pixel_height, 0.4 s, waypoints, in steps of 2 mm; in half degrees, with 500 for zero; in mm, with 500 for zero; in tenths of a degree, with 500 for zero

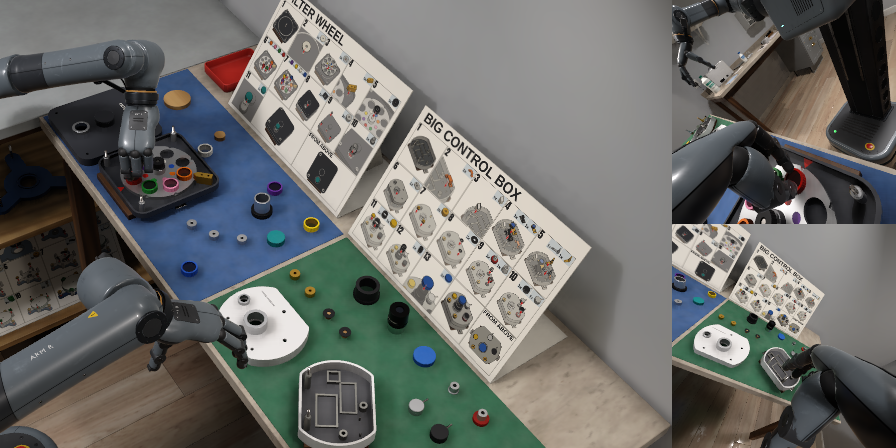R -116 1106 810, 0 100 0, 94 0 35, 96, tips 17 -13 122, 29 106 123, 6 107 125, -18 107 121. L -297 1263 1358, 1 100 0, -4 0 100, 2, tips 17 -32 123, 24 -58 124, 6 -44 75, -13 -40 67. Base. Camera 2180, 6 71 70, 100 -8 0

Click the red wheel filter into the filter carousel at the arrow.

R195352537500500500500 L134170458500500500502t500499501i500495501m500500500r500500500
